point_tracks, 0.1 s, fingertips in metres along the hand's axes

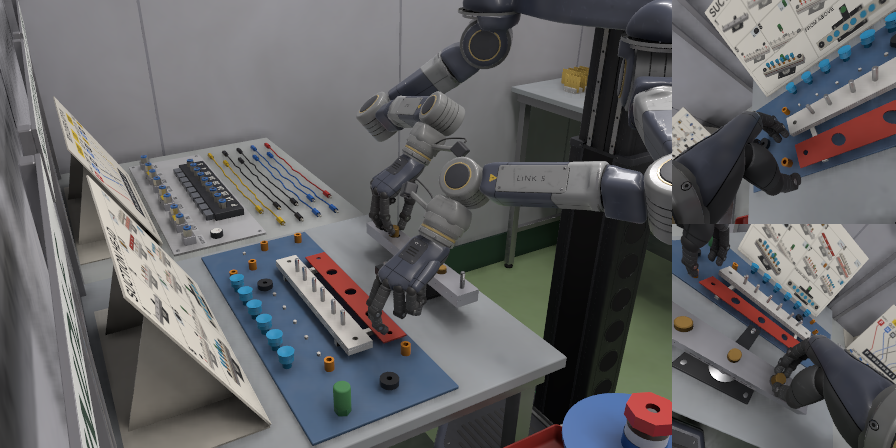R 116 3 1211, 3 90 44, -90 22 -38, 12, tips 15 32 124, 24 58 125, 7 60 125, -10 43 56, -22 41 51. L 100 148 975, 1 90 44, 82 -26 51, 58, tips 15 -10 124, 24 -83 126, 7 -83 125, -10 -40 66, -21 -39 59. Base. Camera 625, -3 -89 -45
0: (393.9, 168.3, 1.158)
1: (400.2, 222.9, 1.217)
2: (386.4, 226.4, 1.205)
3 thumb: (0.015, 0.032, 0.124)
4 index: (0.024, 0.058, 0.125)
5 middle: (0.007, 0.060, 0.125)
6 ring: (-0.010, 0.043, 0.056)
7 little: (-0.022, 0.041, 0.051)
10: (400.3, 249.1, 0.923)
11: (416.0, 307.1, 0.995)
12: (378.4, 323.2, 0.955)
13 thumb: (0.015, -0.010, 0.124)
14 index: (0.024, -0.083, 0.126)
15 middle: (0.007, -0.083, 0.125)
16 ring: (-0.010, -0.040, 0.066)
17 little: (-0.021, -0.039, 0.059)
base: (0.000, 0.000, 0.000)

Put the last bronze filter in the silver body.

0: (393.4, 169.2, 1.159)
1: (397.3, 224.3, 1.216)
2: (388.6, 226.5, 1.208)
3 thumb: (0.017, 0.046, 0.120)
4 index: (0.022, 0.052, 0.123)
5 middle: (0.006, 0.054, 0.123)
7 little: (-0.021, 0.041, 0.052)
10: (399.7, 249.4, 0.923)
11: (415.6, 307.3, 0.995)
12: (377.9, 323.5, 0.955)
13 thumb: (0.015, -0.010, 0.125)
14 index: (0.024, -0.084, 0.126)
